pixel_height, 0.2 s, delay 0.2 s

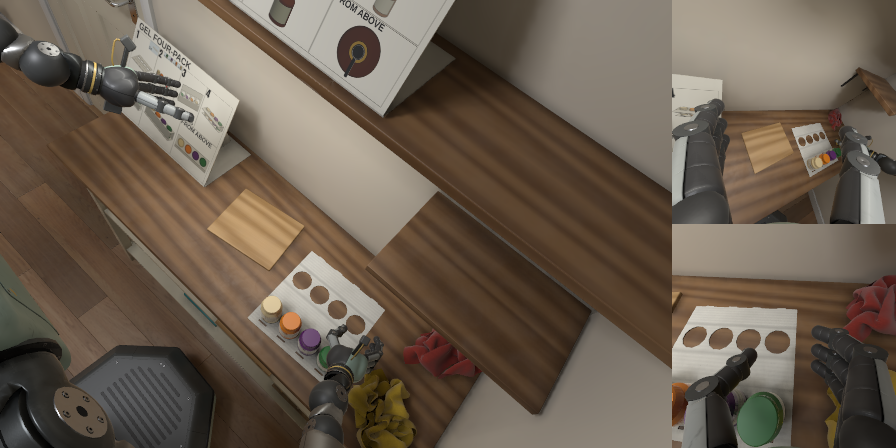R 231 1007 264, 40 61 68, 86 0 -50, 63, tips 0 -41 145, 23 39 146, 0 39 147, -23 40 147. L -219 695 663, 86 46 20, 41 -42 -81, 126, tips 0 76 145, 23 -74 147, 0 -74 147, -23 -74 147. Base. Camera 1105, 15 86 50, 98 -17 0

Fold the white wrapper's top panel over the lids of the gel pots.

R361336091499516500501t500499501i500500500m500500500r500500499 L177103410 B500500500
